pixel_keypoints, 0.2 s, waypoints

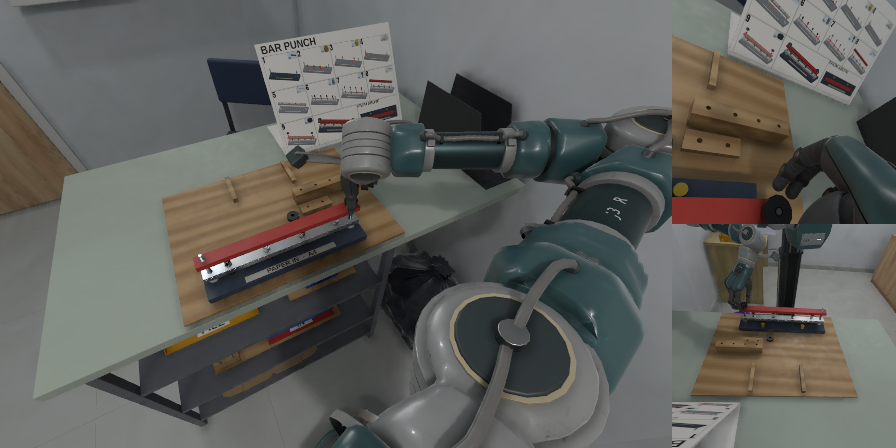R 33 -52 622, 1 66 75, 4 -75 66, 39, tips 16 20 124, 24 74 126, 7 74 125, -10 41 60, -21 39 54. Base. Camera 1347, 0 -65 -76

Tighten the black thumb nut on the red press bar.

R517391498521477499509447499t500500500i500500500m500500501r500500503l500500502 B500500500
